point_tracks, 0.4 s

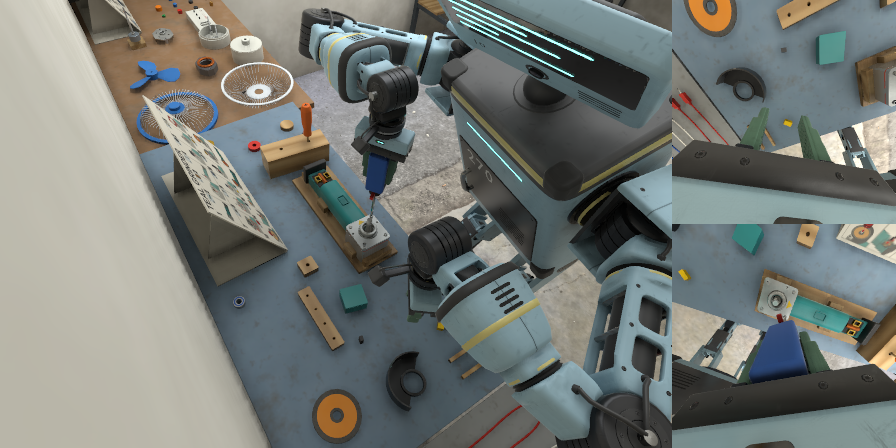R 92 -110 866, -4 63 78, -90 -37 25, 43. L 147 154 752, -3 59 81, 9 -80 59, 42. Base. Camera 861, 3 -59 -81
0: (384.4, 128.7, 0.772)
1: (390.3, 177.9, 0.858)
2: (363.8, 168.3, 0.874)
10: (425.5, 273.0, 0.655)
11: (411.6, 289.0, 0.770)
12: (412.6, 318.9, 0.734)
base: (0.000, 0.000, 0.000)

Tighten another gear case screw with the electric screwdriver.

0: (384.6, 129.7, 0.775)
1: (381.3, 175.4, 0.866)
2: (372.6, 172.3, 0.871)
10: (425.2, 273.0, 0.655)
11: (411.4, 289.0, 0.770)
12: (412.3, 319.0, 0.734)
